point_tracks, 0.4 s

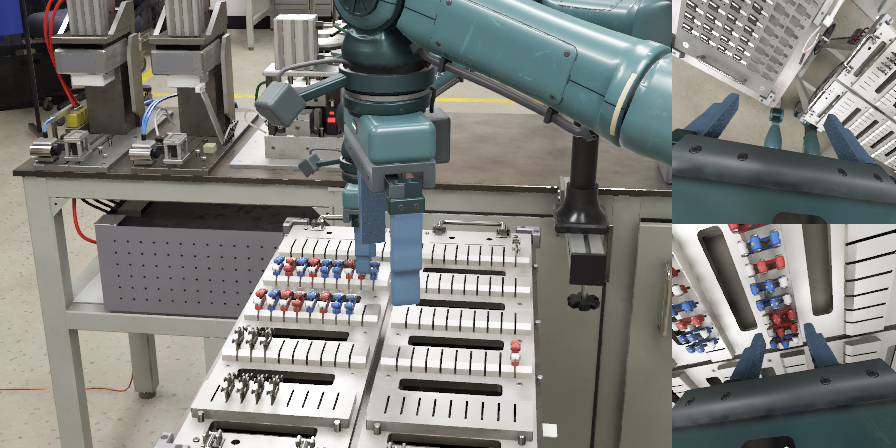R 44 48 1485, 3 93 36, 17 -36 92, 50. L 40 25 794, 2 93 37, -16 -36 92, 110. Base. Camera 1432, -2 -93 -37
0: (363.6, 177.6, 1.442)
1: (361.6, 265.3, 1.453)
2: (368.2, 246.5, 1.518)
10: (385.8, 105.3, 0.751)
11: (370.5, 225.3, 0.854)
12: (405.7, 290.1, 0.735)
base: (0.000, 0.000, 0.000)

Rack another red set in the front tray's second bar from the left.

0: (360.4, 185.3, 1.447)
1: (358.1, 272.7, 1.458)
2: (364.9, 253.5, 1.523)
10: (385.9, 105.1, 0.751)
11: (370.6, 225.1, 0.854)
12: (405.7, 289.9, 0.735)
